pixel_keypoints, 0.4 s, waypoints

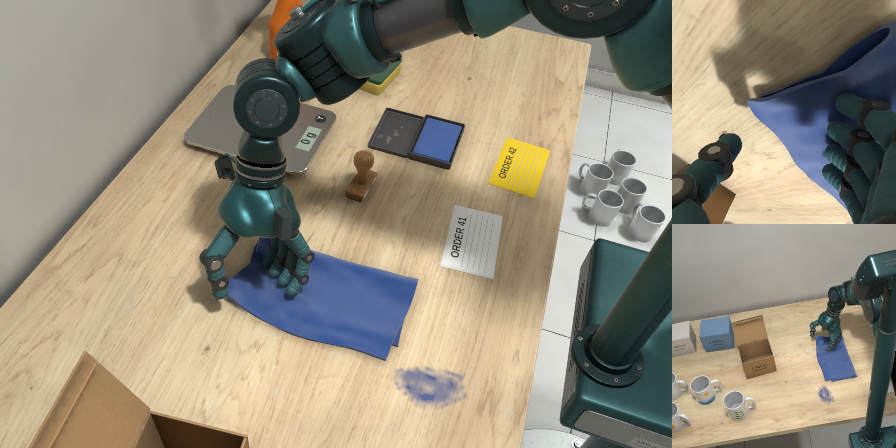R -111 71 824, -13 86 49, 81 -19 56, 69, tips 0 -45 145, 35 47 146, 12 43 147, -12 43 147, -35 42 147. Camera 1510, 4 -66 -75

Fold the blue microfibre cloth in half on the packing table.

R412451481372587475436564481t500500500i500499501m500500500r500500500l500500500
